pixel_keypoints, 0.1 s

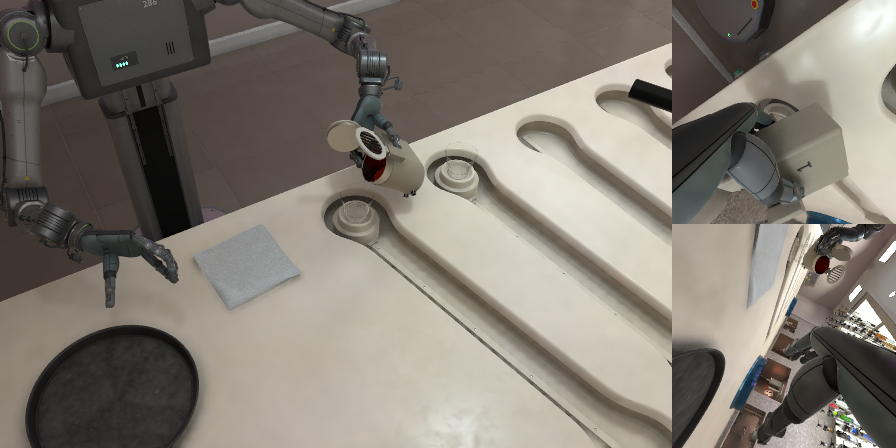R -409 135 1357, 48 77 -42, 87 -36 34, 114, tips 18 -13 147, 25 124 148, 5 125 149, -15 125 145, -33 123 122. L 127 -176 1691, 40 83 -38, 59 -56 -58, 74, tips 18 -8 148, 25 -100 149, 5 -101 149, -14 -101 145, -33 -97 130. Camera 1251, 0 -68 -73

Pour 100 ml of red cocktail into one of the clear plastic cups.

R287528500t500500500i500500500m500500500r500500500l500500500 L527346500556385503538413499t496467496i499520498m500512498r500506500l500500500
